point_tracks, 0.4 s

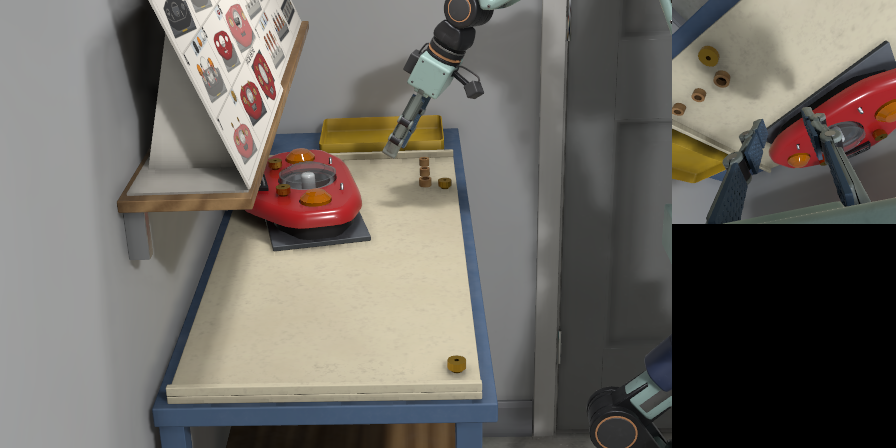R 114 -152 2041, -40 77 50, -35 38 -86, 49. Base. Camera 809, -5 -92 -40
0: (426.5, 84.9, 1.981)
1: (403.2, 133.6, 2.071)
2: (391.7, 145.6, 2.011)
base: (0.000, 0.000, 0.000)

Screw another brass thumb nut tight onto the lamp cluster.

0: (464.9, 74.2, 2.028)
1: (441.9, 126.6, 2.110)
2: (440.3, 139.0, 2.047)
